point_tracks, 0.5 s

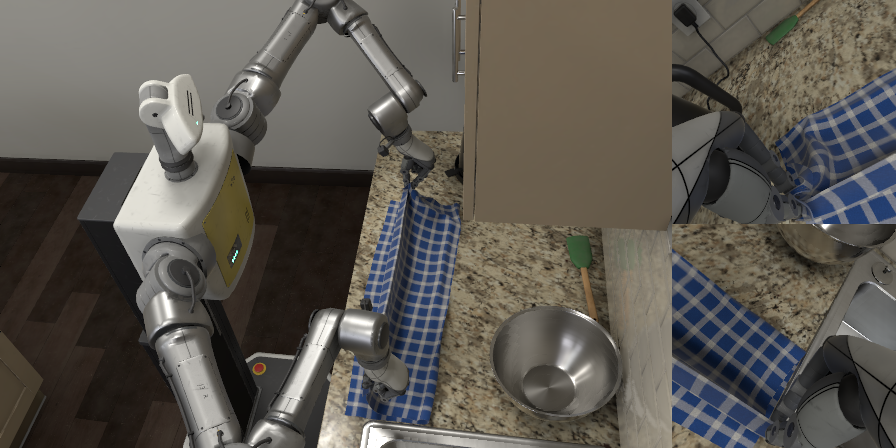R 76 336 1443, -38 53 75, 90 40 17, 0, tips 17 40 135, 18 55 136, 7 48 68, -11 46 60. L 199 -107 1825, -13 63 76, -99 -16 -4, 0, tips 17 -41 136, 22 -54 136, 7 -48 68, -11 -47 60. Camera 1409, -13 -66 -74
0: (397.6, 362.9, 1.352)
1: (367.3, 383.2, 1.441)
2: (375.8, 386.7, 1.445)
3: (0.017, 0.040, 0.135)
4: (0.018, 0.055, 0.136)
5: (0.007, 0.048, 0.068)
6: (-0.011, 0.046, 0.060)
10: (421.3, 149.4, 1.734)
11: (407.1, 181.5, 1.825)
12: (414.6, 182.8, 1.826)
13: (0.017, -0.041, 0.136)
14: (0.022, -0.054, 0.136)
15: (0.007, -0.048, 0.068)
16: (-0.011, -0.047, 0.060)

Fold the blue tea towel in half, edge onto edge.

0: (388.3, 378.0, 1.406)
1: (355.4, 394.9, 1.492)
2: (363.3, 398.5, 1.497)
3: (0.019, 0.058, 0.129)
4: (0.021, 0.038, 0.128)
10: (413.7, 165.3, 1.784)
11: (396.8, 195.1, 1.873)
12: (404.1, 196.8, 1.875)
13: (0.020, -0.061, 0.129)
14: (0.021, -0.037, 0.129)
15: (0.007, -0.048, 0.069)
